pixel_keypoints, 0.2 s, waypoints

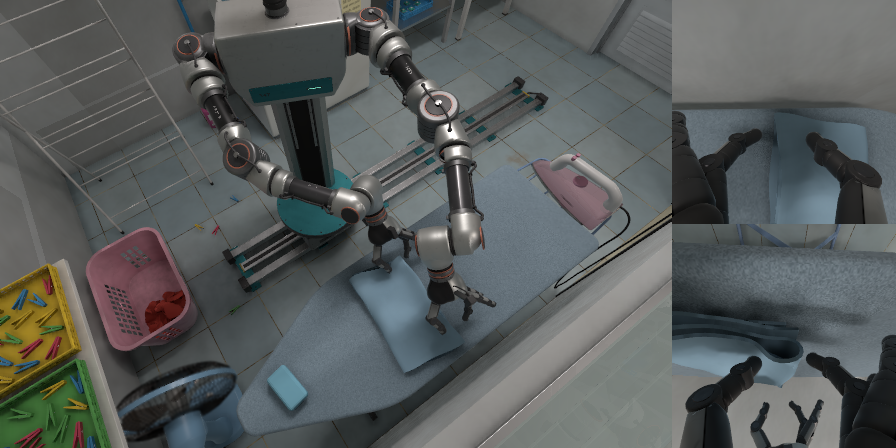R 174 104 1056, 42 79 44, 77 -57 29, 51, tips 0 -35 145, 23 102 129, 0 33 147, -23 99 132. L 293 244 922, 32 86 41, -88 42 -20, 50, tips 0 35 145, 23 -102 129, 0 -33 147, -23 -103 129. Base. Camera 1913, -7 -47 -88

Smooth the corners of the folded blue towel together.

R547504501550566500569542507t500500500i500500500m500500499r500503497 L606588500t500500500i500500500m500500500r500500500 B500500500
